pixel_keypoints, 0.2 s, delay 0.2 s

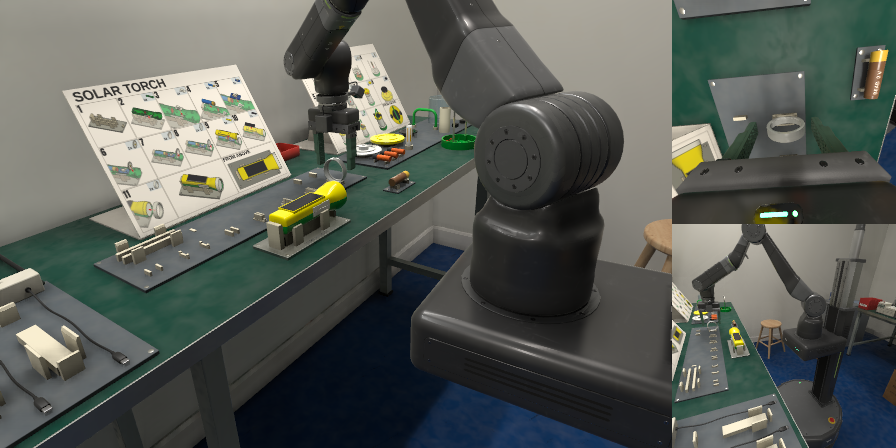R -1 -144 1081, 5 91 41, 80 21 -57, 76. Base. Camera 370, -5 -91 -41

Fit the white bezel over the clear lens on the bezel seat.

R497342507484414507517424507 B500500500
